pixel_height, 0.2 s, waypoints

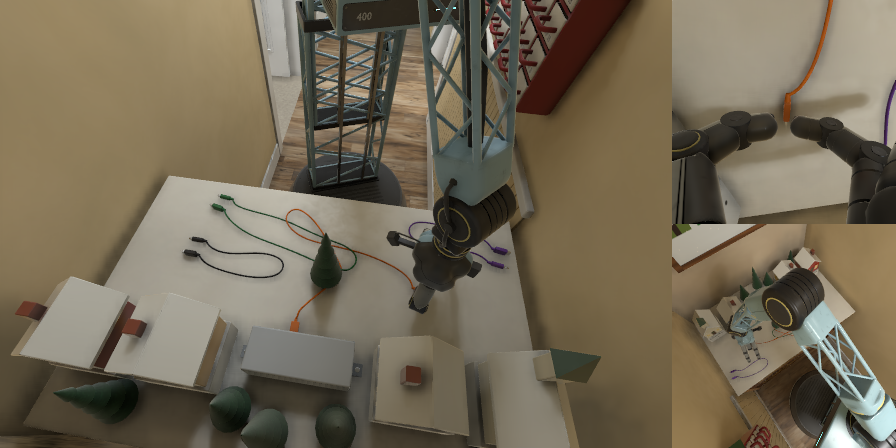R 201 631 256, -1 100 0, 44 0 90, 12, tips 0 -19 158, 30 125 157, 0 16 160, -30 125 157. Base. Camera 676, 2 84 54, 100 -2 0

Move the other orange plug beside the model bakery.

R420284035500501500491t500505500i500500500m500495500r500500500 B500500500
